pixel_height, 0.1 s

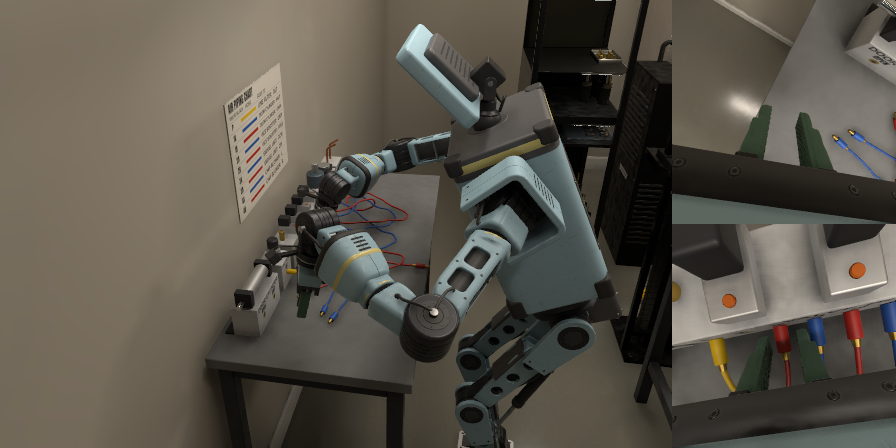R -118 868 1486, -42 90 9, 21 0 98, 28. L -106 750 991, -22 98 -2, -6 0 100, 28. Base. Camera 916, -2 48 88, 100 4 0

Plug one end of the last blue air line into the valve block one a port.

R311235062500500498500 L311301142498468507500 B500500500
